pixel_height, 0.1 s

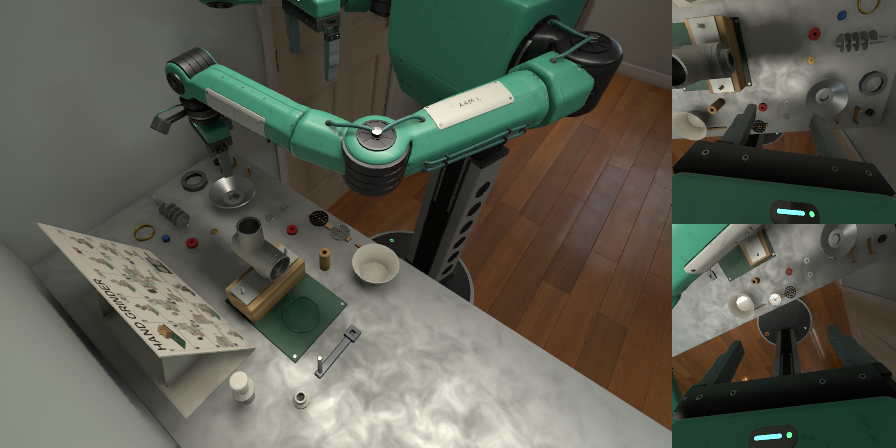R -39 353 684, 0 100 0, -58 0 81, 110. L -250 572 645, 1 100 0, -58 1 81, 70. Base. Camera 864, 1 77 63, 100 -2 0

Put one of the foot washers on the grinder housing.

R311058511 L218160292 B500500500
